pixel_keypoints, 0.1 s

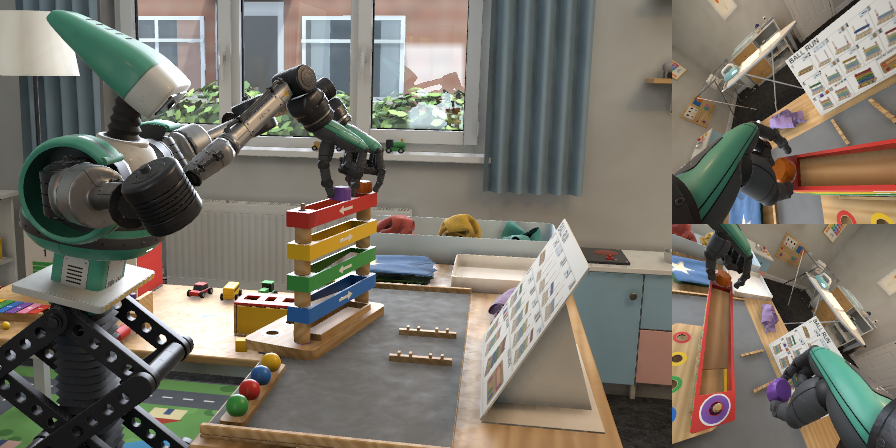R 12 -62 1476, -1 98 18, 90 -7 44, 16, tips 15 25 124, 15 66 125, 7 45 63, -10 43 56, -22 42 51. L 62 -85 1751, -1 98 19, -100 -2 6, 22, tips 5 -21 124, 25 -72 125, 6 -44 70, -10 -42 62, -21 -41 55. Base. Camera 549, 1 -98 -19

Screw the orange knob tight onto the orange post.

R506351500501449502510447498t501509498i501491498m500500500r500500500l500500500 L528359500519441500535441500t512498499i490501499m500500500r500500500l500500499 B500500500
